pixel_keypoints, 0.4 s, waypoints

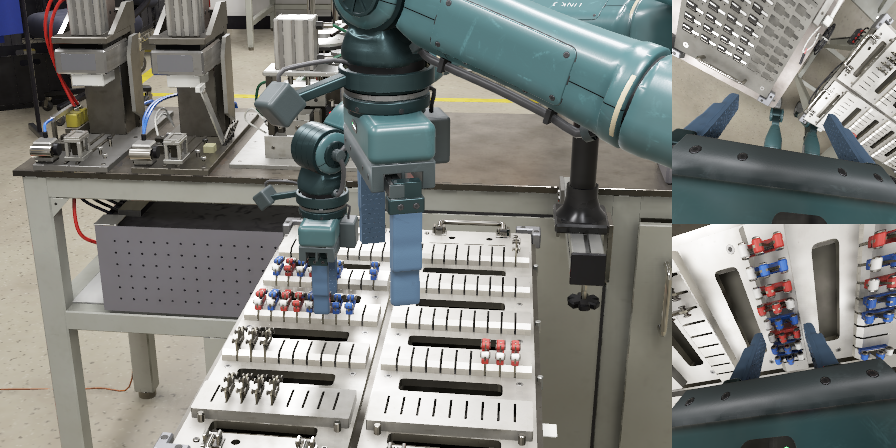R -14 97 1389, 3 93 36, 16 -36 92, 50. L 40 25 794, 2 93 37, -16 -36 92, 110. Base. Camera 1432, -2 -93 -37

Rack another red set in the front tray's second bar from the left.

R486484500483623501492591500 L549323500 B500500500
